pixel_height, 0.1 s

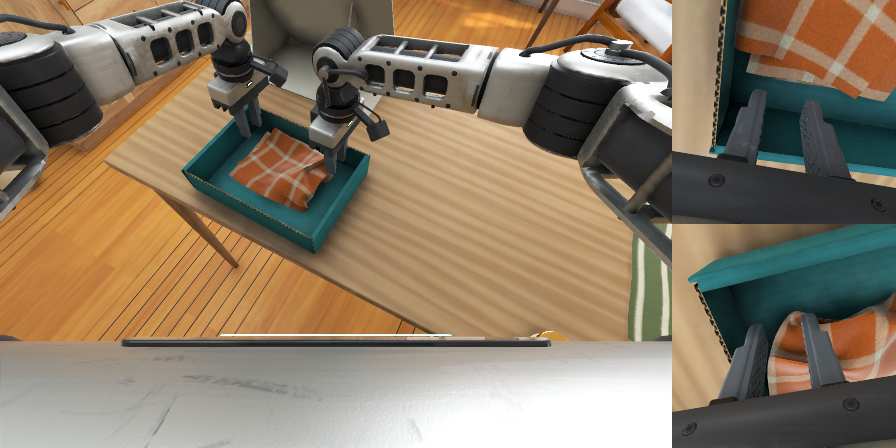R -1 465 377, -3 100 -5, -49 -6 -87, 28. L -183 466 475, -4 100 -5, -49 -6 -87, 28. Base. Head 0 63. Camera 521, 0 89 45, 100 0 0

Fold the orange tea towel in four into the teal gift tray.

R339155091503500498512 L243114090504500497512 B500500500 E501500
